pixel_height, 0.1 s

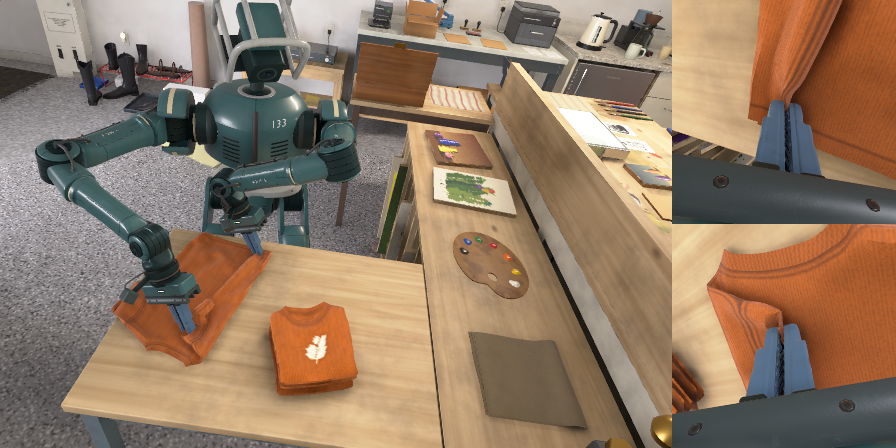R -236 783 598, 35 89 -28, -86 43 27, 4. L -123 784 868, 40 91 -14, -87 42 27, 2. Base. Camera 802, 7 61 79, 99 -12 0

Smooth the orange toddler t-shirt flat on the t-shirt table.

R189326018500500500497 L259251015500500500498 B500500500
